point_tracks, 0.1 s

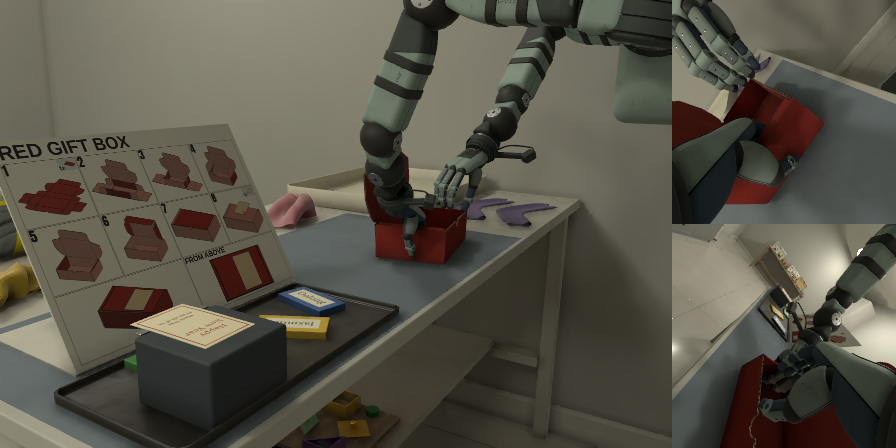R 236 -38 1187, -22 97 11, -70 -8 -71, 44, tips 12 11 104, 18 67 105, 3 68 105, -11 68 102. L 144 54 1165, 0 97 23, -50 20 -84, 3, tips 16 -37 101, 19 -53 105, 3 -51 104, -10 -51 101. Base. Camera 1123, 1 -97 -23
0: (471.5, 143.1, 1.174)
1: (465.3, 205.4, 1.210)
2: (447.0, 202.0, 1.165)
3: (0.012, 0.011, 0.104)
4: (0.018, 0.067, 0.105)
5: (0.003, 0.068, 0.105)
6: (-0.011, 0.068, 0.102)
10: (412.5, 189.6, 1.137)
11: (408.1, 252.9, 1.155)
12: (412.9, 250.1, 1.175)
13: (0.016, -0.037, 0.101)
14: (0.019, -0.053, 0.105)
15: (0.003, -0.051, 0.104)
16: (-0.010, -0.051, 0.101)
base: (0.000, 0.000, 0.000)

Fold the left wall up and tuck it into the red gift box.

0: (473.6, 143.9, 1.169)
1: (465.9, 206.6, 1.202)
2: (447.3, 202.0, 1.157)
4: (0.018, 0.068, 0.105)
10: (412.4, 190.0, 1.137)
11: (408.3, 253.1, 1.157)
12: (412.5, 250.6, 1.173)
13: (0.016, -0.061, 0.088)
14: (0.017, -0.030, 0.095)
15: (0.004, -0.042, 0.100)
16: (-0.010, -0.048, 0.100)
